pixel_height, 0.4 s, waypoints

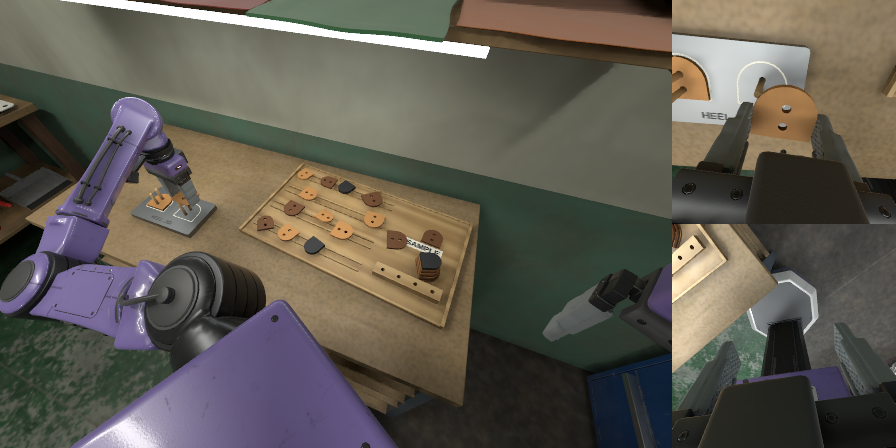R 254 269 51, 0 100 0, 64 0 -77, 94. L -396 501 503, 0 100 -2, 89 -1 -45, 59. Base. Head 50 51. Camera 597, 0 78 63, 100 0 0

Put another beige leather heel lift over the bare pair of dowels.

R621370328 L176196084502490501490 B500500500
